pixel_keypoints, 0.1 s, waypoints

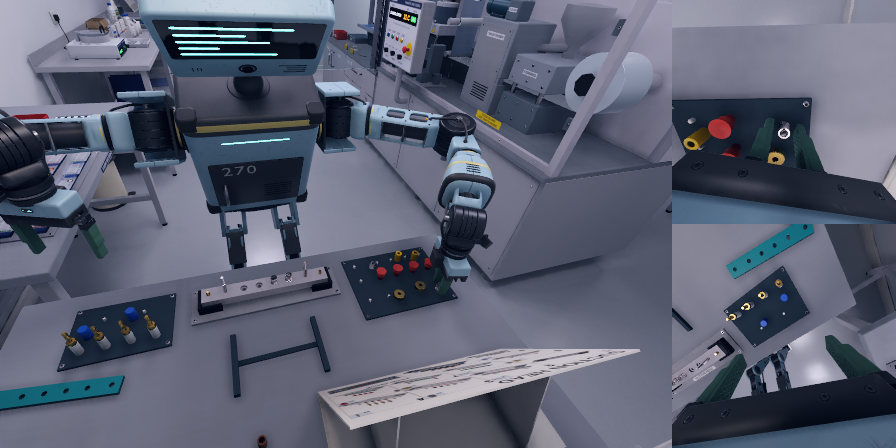R -503 46 603, -5 77 63, -100 -7 1, 110. L 270 156 830, -6 77 63, 5 64 -77, 28. Base. Camera 657, 6 -77 -63

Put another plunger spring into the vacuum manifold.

R201456501 L616539500603593513602584487 B500500500
